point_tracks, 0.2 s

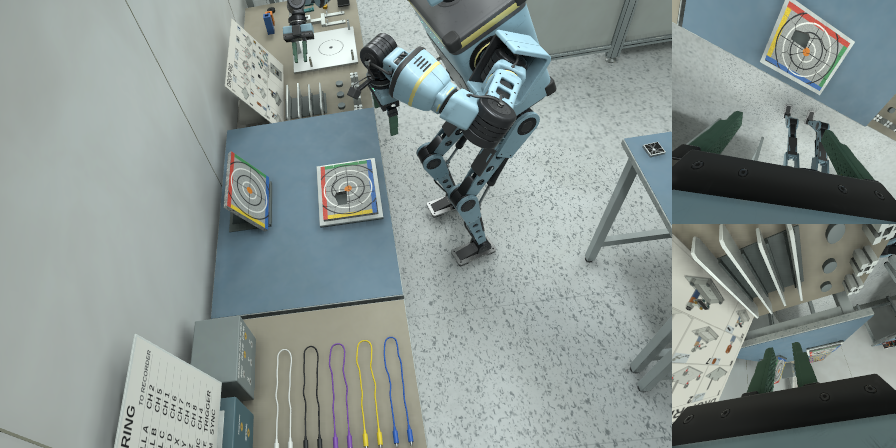R -134 -628 1967, 8 99 7, 99 -7 -14, 24. L 135 -292 1409, 16 57 81, -31 -75 59, 110. Base. Camera 2158, -15 -57 -80
0: (297.0, 25.8, 1.958)
1: (294.1, 58.7, 1.970)
2: (305.4, 57.4, 1.963)
10: (381.0, 80.9, 1.313)
11: (376.1, 101.4, 1.448)
12: (393.7, 131.1, 1.371)
base: (0.000, 0.000, 0.000)

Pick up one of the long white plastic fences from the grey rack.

0: (297.0, 25.9, 1.958)
1: (294.0, 58.7, 1.970)
2: (305.3, 57.4, 1.963)
10: (380.9, 81.1, 1.313)
11: (376.1, 101.6, 1.448)
12: (393.7, 131.3, 1.371)
base: (-0.001, -0.028, 0.024)
